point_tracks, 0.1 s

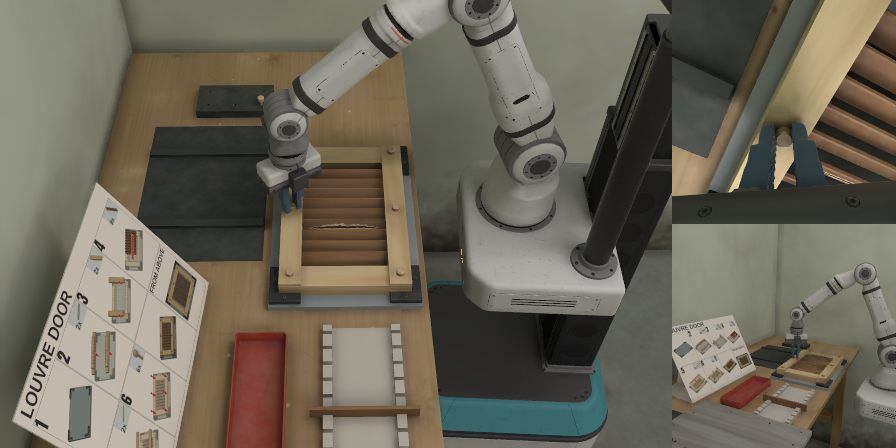R -86 -39 1525, 0 66 75, 85 -40 35, 13. Base. Camera 1175, 0 -66 -75
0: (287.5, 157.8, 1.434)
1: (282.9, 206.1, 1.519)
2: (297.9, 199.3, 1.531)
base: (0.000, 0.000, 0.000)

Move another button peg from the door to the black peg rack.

0: (287.3, 157.0, 1.433)
1: (287.2, 205.3, 1.518)
2: (293.4, 198.8, 1.529)
